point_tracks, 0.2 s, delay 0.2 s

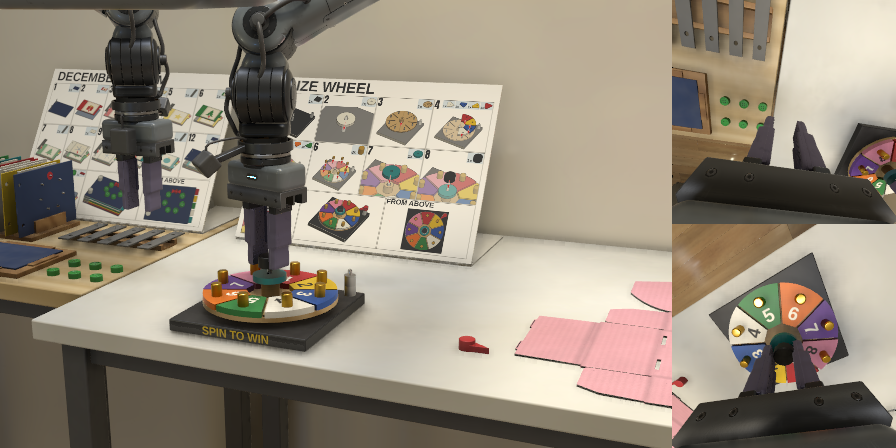R -87 41 1210, 1 97 24, -76 -15 63, 27. L -291 -34 1406, 1 97 24, 91 10 -40, 29. Base. Camera 421, -1 -97 -24
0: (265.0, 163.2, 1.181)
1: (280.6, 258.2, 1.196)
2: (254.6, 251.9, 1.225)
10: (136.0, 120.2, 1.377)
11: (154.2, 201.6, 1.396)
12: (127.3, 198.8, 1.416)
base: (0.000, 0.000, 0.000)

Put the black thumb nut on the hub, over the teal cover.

0: (265.3, 168.2, 1.183)
1: (273.4, 261.2, 1.205)
2: (262.1, 258.4, 1.218)
10: (136.1, 120.2, 1.377)
11: (154.3, 201.5, 1.396)
12: (127.4, 198.8, 1.416)
